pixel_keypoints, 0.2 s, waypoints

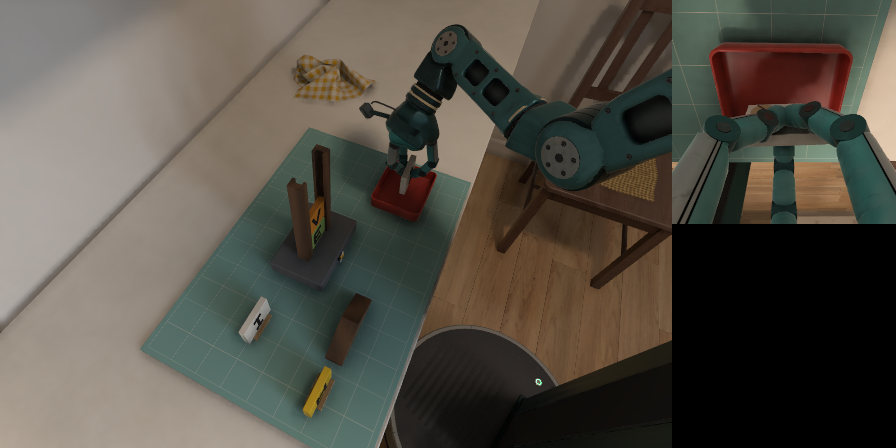R 142 -115 777, 2 56 83, 82 -49 31, 5, tips 0 -5 152, 6 3 152, -18 11 151. Camera 664, 1 -56 -83

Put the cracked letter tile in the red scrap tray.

R578356508559427505574414511t500524484i472484475m527485482
